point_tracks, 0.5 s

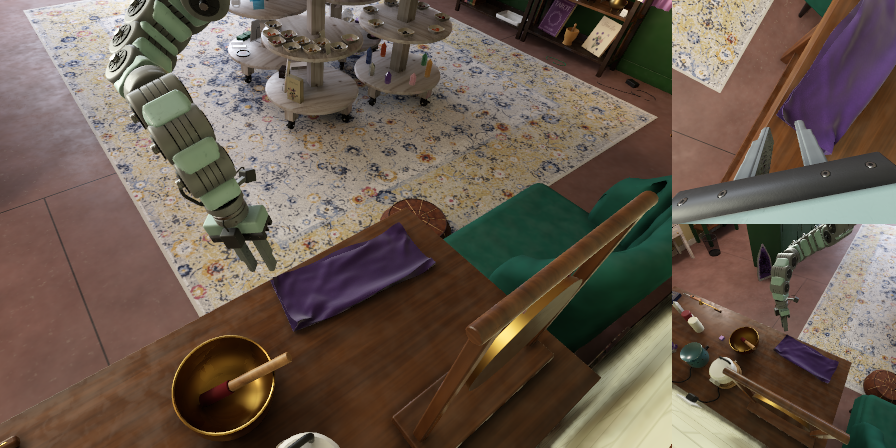R -153 82 865, 25 68 69, 96 -6 -28, 33. Base. Camera 775, 5 -68 -74
0: (236.9, 222.9, 0.782)
1: (249.2, 263.1, 0.872)
2: (272.4, 262.1, 0.858)
base: (0.000, 0.000, 0.000)

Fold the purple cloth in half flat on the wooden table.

0: (237.2, 235.6, 0.824)
1: (262.0, 273.1, 0.905)
2: (275.1, 271.0, 0.891)
